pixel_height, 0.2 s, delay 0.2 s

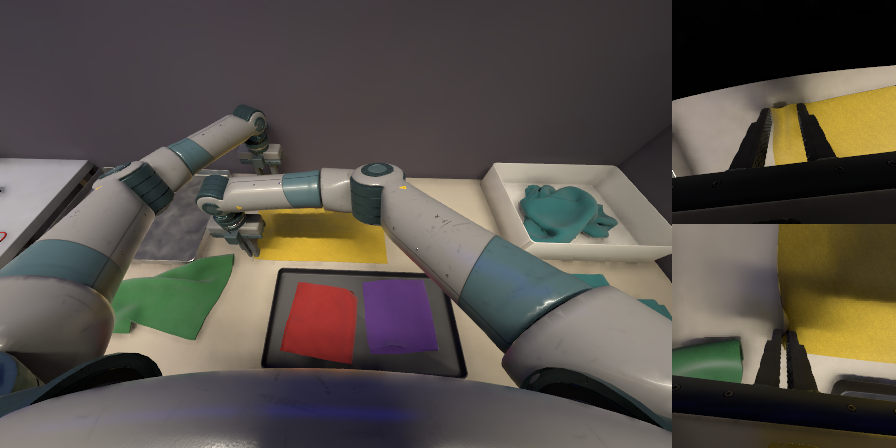R -250 651 344, 2 100 0, 100 -2 -4, 8. L -238 651 622, 2 100 0, 100 -2 -4, 37. Base. Camera 664, 0 82 57, 100 0 0

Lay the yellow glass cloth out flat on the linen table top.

R253252008500500500499 L272185010500500501487
